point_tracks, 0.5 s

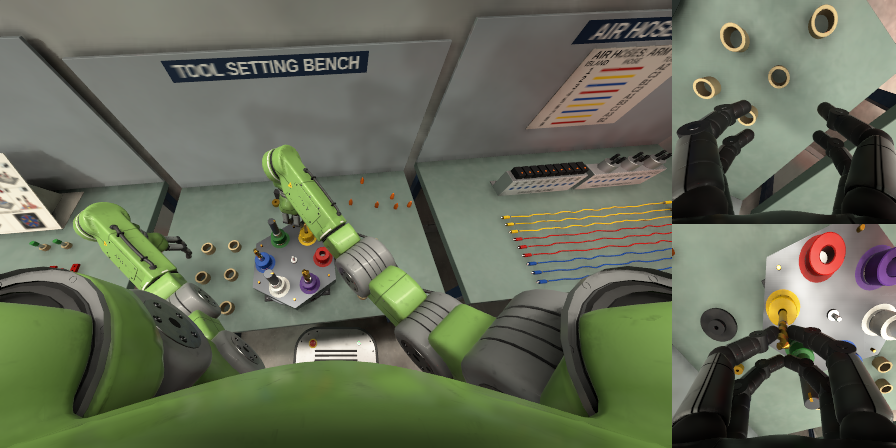R -128 -18 757, 0 50 87, -26 84 -48, 5, tips 18 -11 146, 18 10 146, -18 5 144, -18 -6 144. L -534 121 732, 0 50 87, -71 61 -35, 71, tips 18 43 146, 18 -43 147, -18 -43 147, -18 43 147. Base. Head 0 60. Camera 856, 0 -50 -87
0: (291.1, 196.3, 0.653)
1: (298.4, 214.6, 0.763)
2: (295.9, 220.8, 0.751)
3: (0.018, -0.011, 0.146)
4: (0.018, 0.010, 0.146)
5: (-0.018, 0.005, 0.144)
6: (-0.018, -0.006, 0.144)
10: (144.3, 244.8, 0.628)
11: (157.8, 269.5, 0.716)
12: (184.6, 250.8, 0.748)
13: (0.018, 0.043, 0.146)
14: (0.018, -0.043, 0.147)
15: (-0.018, -0.043, 0.147)
16: (-0.018, 0.043, 0.147)
base: (0.000, 0.000, 0.000)
head: (-0.001, 1.048)

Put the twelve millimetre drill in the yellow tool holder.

0: (293.7, 202.6, 0.683)
1: (300.1, 220.0, 0.792)
2: (298.1, 224.7, 0.783)
3: (0.018, 0.000, 0.141)
4: (0.018, -0.007, 0.139)
5: (-0.018, -0.006, 0.138)
6: (-0.018, 0.006, 0.139)
10: (144.4, 244.8, 0.628)
11: (157.8, 269.5, 0.716)
12: (184.7, 250.8, 0.748)
15: (-0.018, -0.044, 0.147)
